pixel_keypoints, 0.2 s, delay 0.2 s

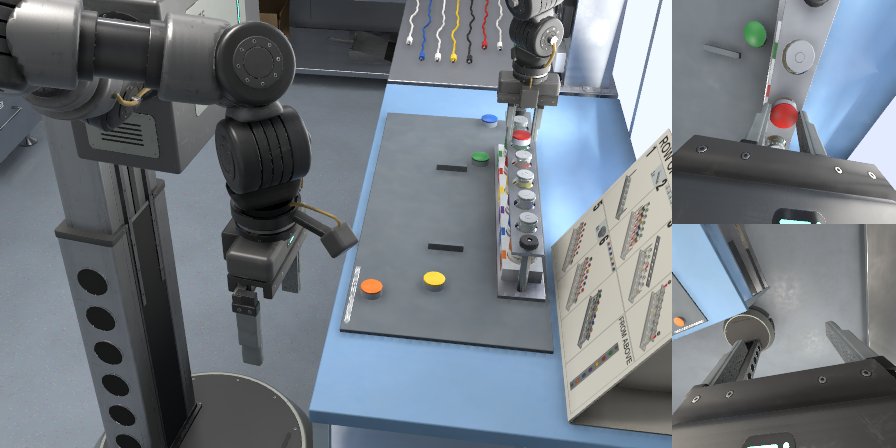R -69 99 893, 0 82 58, -28 55 -78, 110. L 363 -177 1607, 1 82 58, 99 8 -12, 36. Base. Camera 915, 0 -82 -58

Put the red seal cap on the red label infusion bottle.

R431500500 L691275498696361499672359498 B500500500
